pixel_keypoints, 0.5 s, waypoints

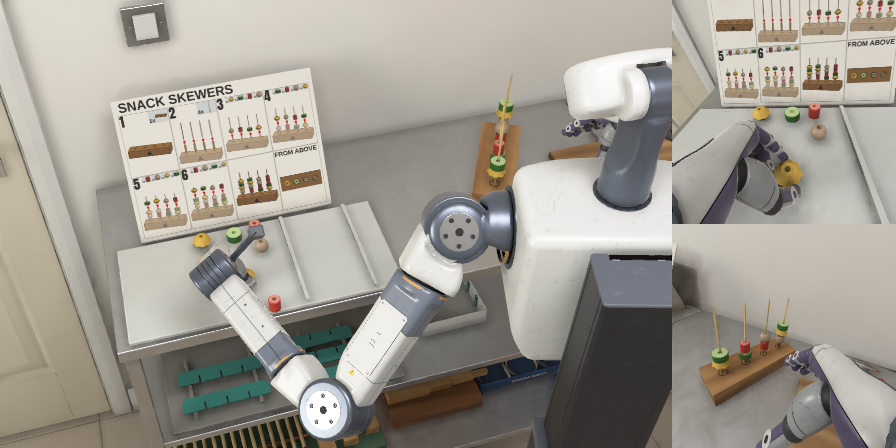R 512 -153 1747, -47 65 60, -30 -75 59, 96, tips 15 -12 123, 21 106 124, 4 106 125, -13 107 122, -28 104 102. L -184 100 1675, 41 40 82, 62 54 -57, 19, tips 15 -23 125, 16 -70 126, 6 -44 74, -10 -40 66, -21 -40 59. Base. Camera 1261, -1 -72 -69

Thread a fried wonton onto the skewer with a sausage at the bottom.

R781326500 L376539500410577503405569497t500491498i500510499m500500497r500500497l500500498 B500500500
